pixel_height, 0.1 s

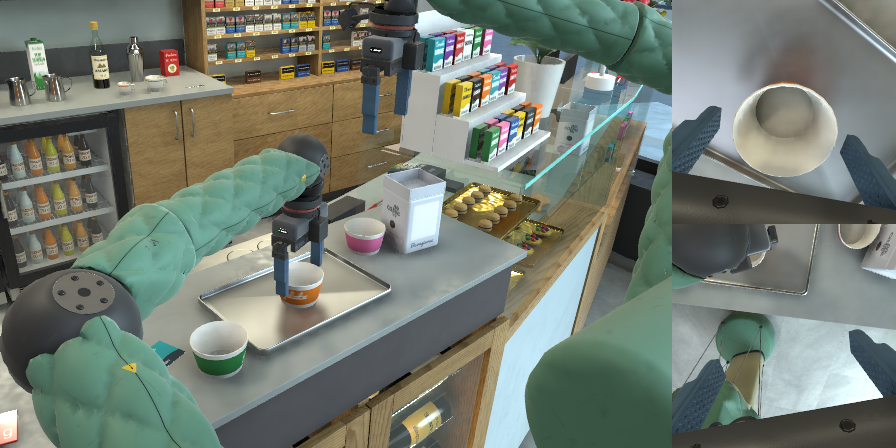R 88 262 904, 0 100 0, 46 0 89, 110. L -41 552 909, 0 100 0, 46 0 89, 106. Camera 609, 2 45 89, 100 -4 0

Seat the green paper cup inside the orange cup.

R386115346500500500500 L295261086
